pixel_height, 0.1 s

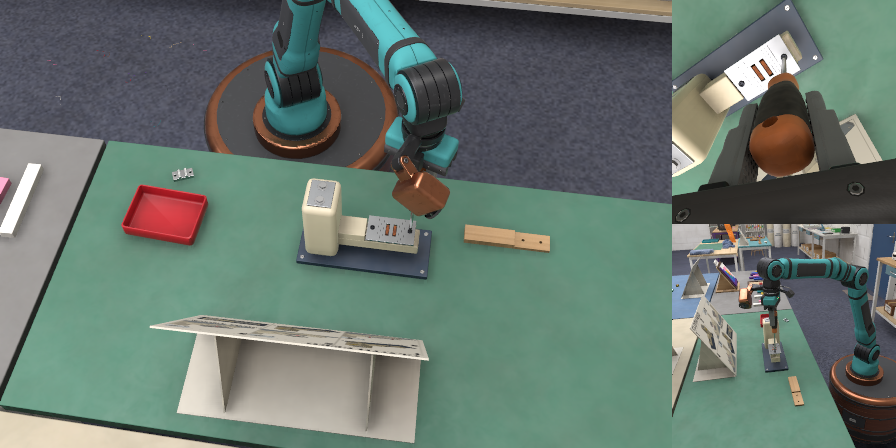R 121 1054 786, 0 100 0, 88 0 -47, 33. Camera 1295, -2 83 55, 100 2 0

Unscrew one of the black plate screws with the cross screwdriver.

R415181239500431500491
